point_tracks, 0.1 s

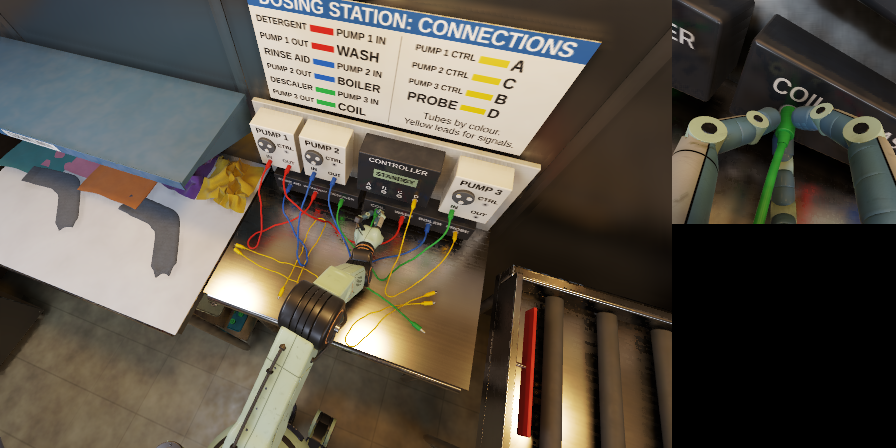R 134 -32 1091, 28 -71 65, 95 28 -11, 11, tips 0 -12 146, 13 8 146, -13 6 146. Base. Camera 1909, -2 -48 -88
0: (366.5, 239.5, 1.012)
1: (369.6, 212.5, 1.092)
2: (378.3, 215.0, 1.089)
3: (0.000, -0.012, 0.146)
4: (0.013, 0.008, 0.146)
5: (-0.013, 0.006, 0.146)
base: (0.000, 0.000, 0.000)

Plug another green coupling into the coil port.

0: (366.3, 239.6, 1.012)
1: (371.0, 213.1, 1.091)
2: (376.6, 214.7, 1.089)
3: (0.000, -0.011, 0.146)
4: (0.010, 0.006, 0.144)
5: (-0.010, 0.006, 0.145)
